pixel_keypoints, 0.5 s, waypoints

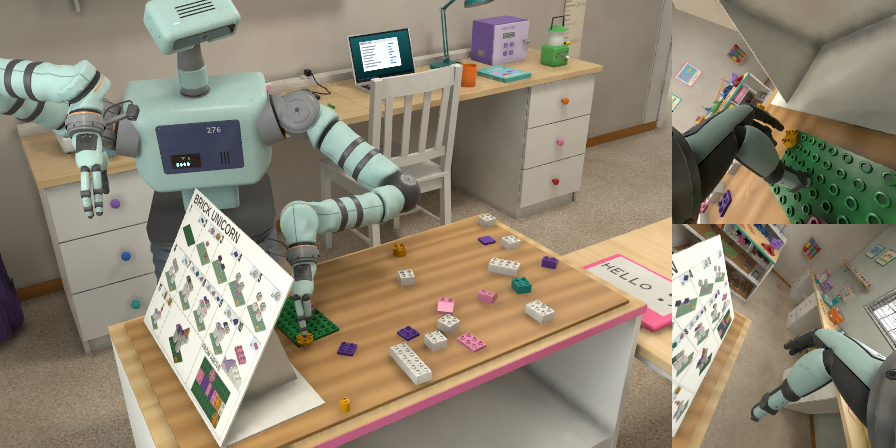R -407 -43 1158, 4 91 42, 14 41 -90, 81, tips 13 -10 103, 18 89 104, 3 89 105. L -65 193 1312, 5 94 33, -13 -32 94, 48, tips 13 2 103, 13 -80 104, 5 -36 62. Base. Camera 797, -4 -89 -45

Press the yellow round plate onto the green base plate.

R252363500t500500500 L462569505465641502467663506t500499501i500500500m500500501 B500500500
